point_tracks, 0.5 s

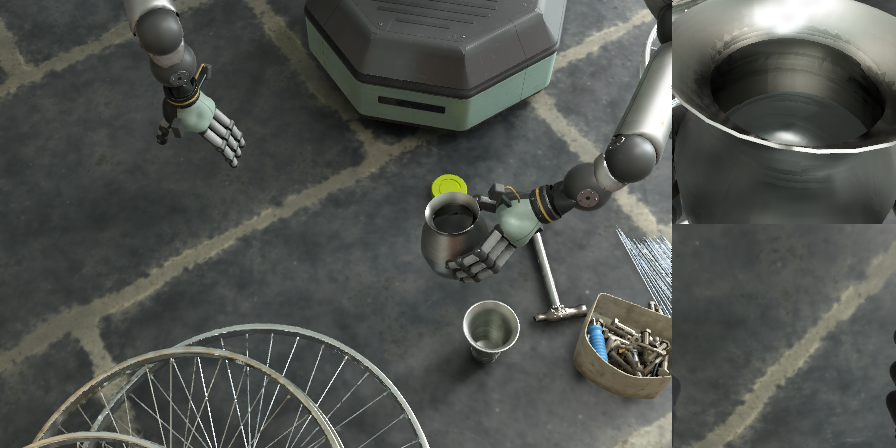R -256 -149 1677, 6 50 87, 97 19 -17, 126, tips 0 -75 145, 23 74 147, 0 74 147, -23 74 147. L 206 29 1509, -81 37 46, -1 -79 62, 112, tips 0 67 146, 23 -57 147, 0 -63 147, -23 -59 147. Camera 1587, -6 -50 -86
0: (185.6, 104.3, 1.574)
1: (162.0, 137.0, 1.690)
2: (235.4, 150.2, 1.665)
3: (0.000, -0.075, 0.145)
4: (0.023, 0.074, 0.147)
5: (0.000, 0.074, 0.147)
6: (-0.023, 0.074, 0.147)
10: (521.5, 213.1, 1.454)
11: (453.4, 209.6, 1.550)
12: (461.2, 272.1, 1.468)
13: (0.000, 0.067, 0.146)
14: (0.023, -0.057, 0.147)
15: (0.000, -0.063, 0.147)
16: (-0.023, -0.059, 0.147)

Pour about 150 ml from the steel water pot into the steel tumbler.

0: (185.6, 104.1, 1.574)
1: (162.0, 136.9, 1.690)
2: (235.4, 150.1, 1.665)
10: (564.9, 250.8, 1.432)
11: (495.9, 263.9, 1.524)
12: (512.7, 316.1, 1.439)
13: (0.000, 0.039, 0.149)
14: (0.023, -0.041, 0.148)
15: (0.000, -0.049, 0.149)
16: (-0.023, -0.043, 0.148)
